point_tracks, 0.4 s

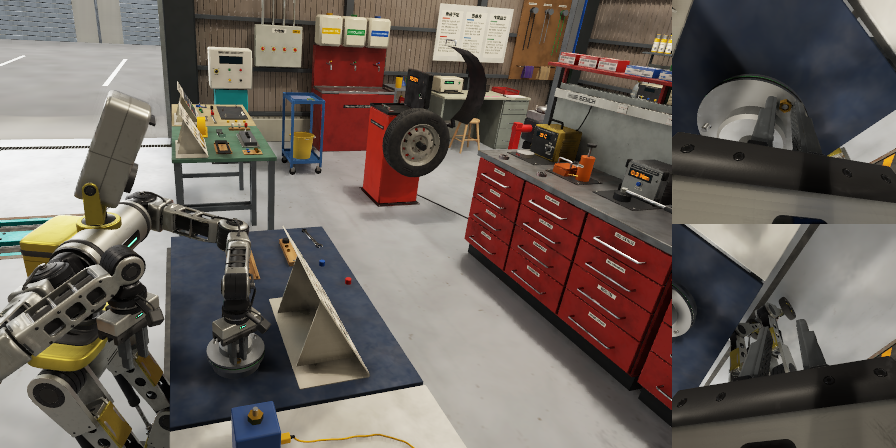R -399 264 950, -6 91 41, -39 35 -85, 29. L -247 335 1206, -6 91 41, -71 25 -66, 18. Base. Camera 886, 6 -91 -41
0: (127.6, 304.9, 0.901)
1: (143.5, 348.4, 0.971)
2: (124.9, 363.1, 0.929)
10: (236.0, 316.4, 1.156)
11: (230.6, 359.1, 1.193)
12: (243.5, 352.6, 1.218)
base: (0.000, 0.000, 0.000)

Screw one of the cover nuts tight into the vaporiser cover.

0: (127.6, 304.9, 0.901)
1: (143.5, 348.5, 0.971)
2: (124.9, 363.2, 0.929)
10: (235.8, 316.5, 1.156)
11: (232.0, 358.5, 1.196)
12: (241.8, 353.4, 1.216)
